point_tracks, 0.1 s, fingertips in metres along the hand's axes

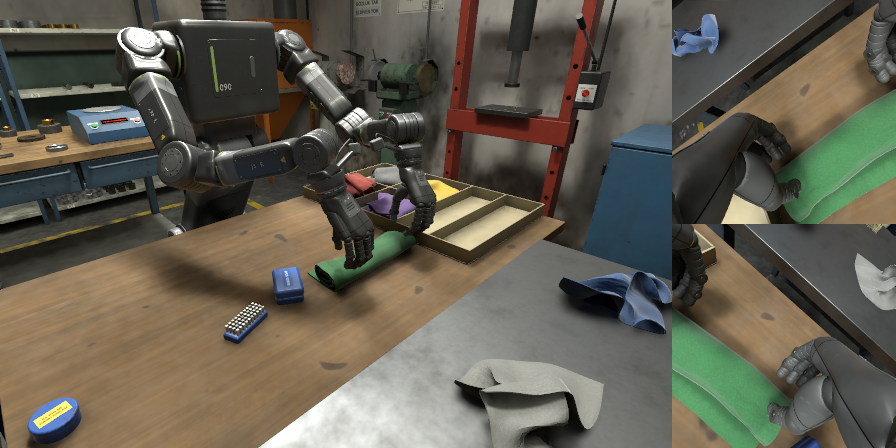R 26 56 809, -14 74 66, 76 50 -40, 34, tips 15 22 124, 21 71 125, 4 71 125, -12 72 121, -28 74 110. L 155 2 927, -28 80 53, -60 -57 56, 34, tips 15 -22 124, 21 -71 125, 4 -71 125, -13 -72 122, -27 -74 109. Base. Camera 1272, -2 -91 -42
0: (358.1, 205.4, 0.730)
1: (337.6, 243.3, 0.820)
2: (358.0, 257.2, 0.798)
3 thumb: (0.015, 0.022, 0.124)
4 index: (0.021, 0.071, 0.125)
5 middle: (0.004, 0.071, 0.125)
6 ring: (-0.012, 0.072, 0.121)
7 little: (-0.028, 0.074, 0.110)
10: (420.7, 180.3, 0.864)
11: (392.9, 217.5, 0.942)
12: (408.7, 230.6, 0.912)
13 thumb: (0.015, -0.022, 0.124)
14 index: (0.021, -0.071, 0.125)
15 middle: (0.004, -0.071, 0.125)
16 ring: (-0.013, -0.072, 0.122)
17 little: (-0.027, -0.074, 0.109)
base: (0.000, 0.000, 0.000)

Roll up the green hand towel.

0: (359.9, 212.8, 0.734)
1: (337.3, 247.4, 0.825)
2: (357.2, 262.4, 0.805)
4 index: (0.021, 0.072, 0.126)
5 middle: (0.004, 0.072, 0.125)
7 little: (-0.028, 0.073, 0.110)
10: (421.7, 186.9, 0.866)
11: (392.1, 221.3, 0.947)
12: (407.6, 235.6, 0.919)
